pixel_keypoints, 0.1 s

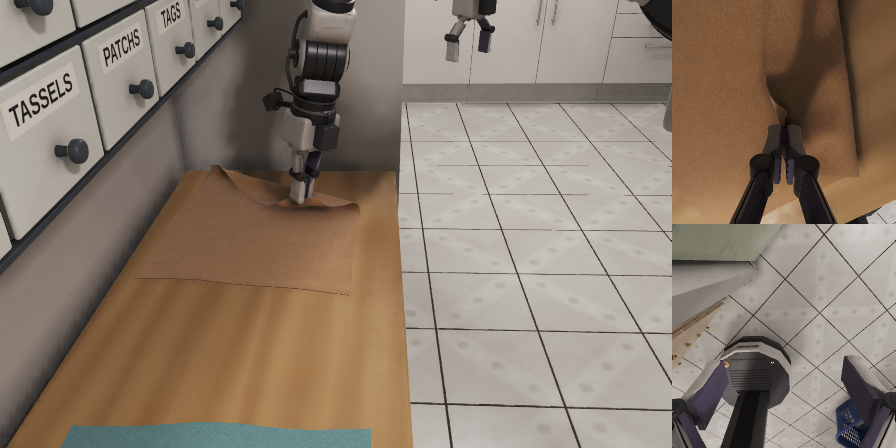R 279 -353 1276, 2 87 49, 75 -34 57, 96. L -55 -51 965, -16 86 48, 73 -23 64, 2. Camera 1326, -2 -87 -49

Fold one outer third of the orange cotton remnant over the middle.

R635160500613257500647242500 L461356475453465469444468470
